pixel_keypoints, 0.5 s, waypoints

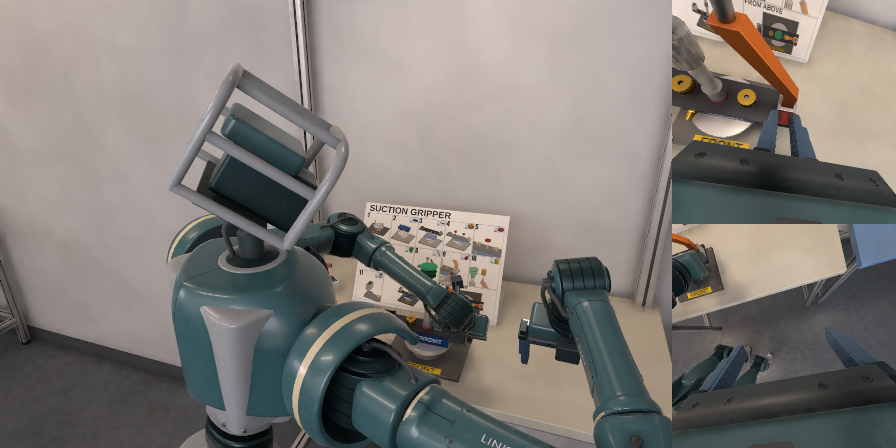R 363 221 808, 23 70 68, 90 12 -42, 110. L 303 254 1194, 32 39 86, 91 11 -39, 17. Base. Camera 1644, -6 -92 -39

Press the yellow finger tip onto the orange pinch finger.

R733642500684693500773721500 L619645484635666484615660487 B500500500
